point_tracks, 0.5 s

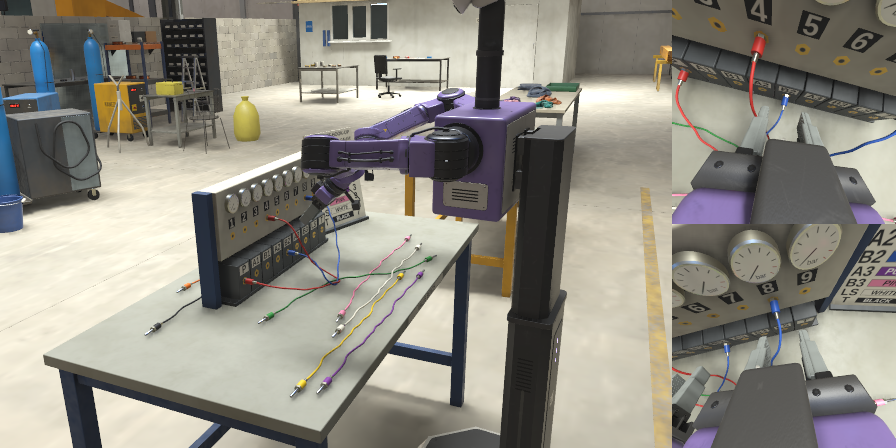R -16 -129 2012, -55 65 53, 49 -27 83, 43. L -84 -21 1854, -58 67 46, 35 -30 89, 43. Base. Camera 729, -2 -95 -30
0: (350.2, 159.0, 1.948)
1: (325.3, 186.4, 1.986)
2: (334.6, 182.2, 2.038)
10: (330.2, 188.8, 1.799)
11: (311.4, 213.1, 1.882)
12: (303.3, 219.0, 1.826)
base: (0.000, 0.000, 0.000)

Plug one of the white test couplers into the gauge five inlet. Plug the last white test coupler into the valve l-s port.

0: (373.2, 170.8, 1.921)
1: (353.1, 196.4, 1.996)
2: (369.1, 193.7, 2.025)
10: (344.7, 188.8, 1.714)
11: (319.3, 219.3, 1.765)
12: (321.4, 225.8, 1.706)
